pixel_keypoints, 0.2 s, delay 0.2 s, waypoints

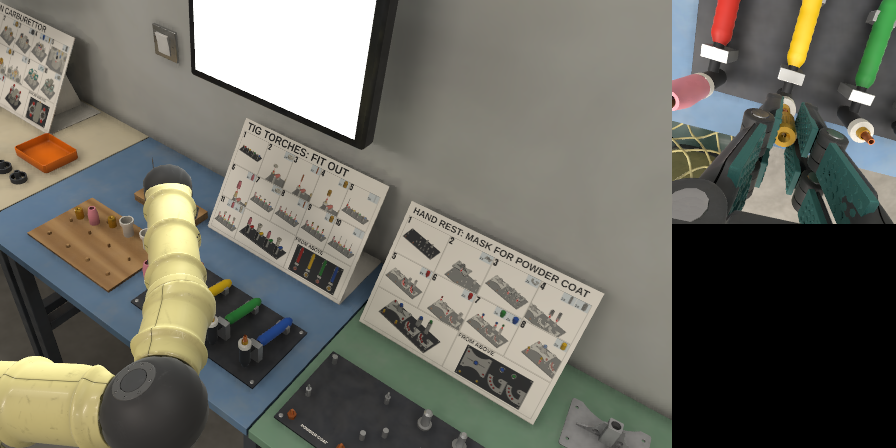R -321 112 1187, -10 76 64, 81 43 -39, 14. Base. Camera 1026, 10 -76 -64

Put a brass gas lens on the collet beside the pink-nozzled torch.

R338516501338578500346586503 B500500500
